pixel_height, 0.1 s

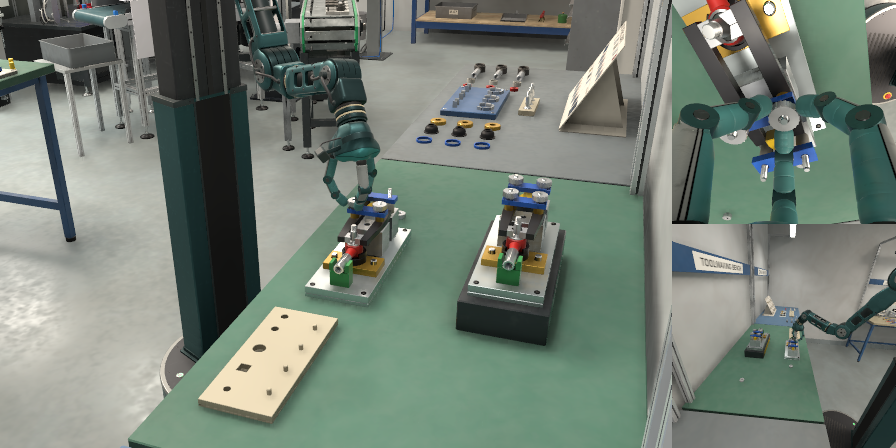R 27 572 1314, 0 100 0, -32 0 95, 25, tips 0 -21 152, 18 10 152, -18 10 153. Base. Camera 699, -1 43 90, 100 2 0

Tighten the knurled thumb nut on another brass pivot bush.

R354198128500504500482t500508497i488493495m513492494 B500500500
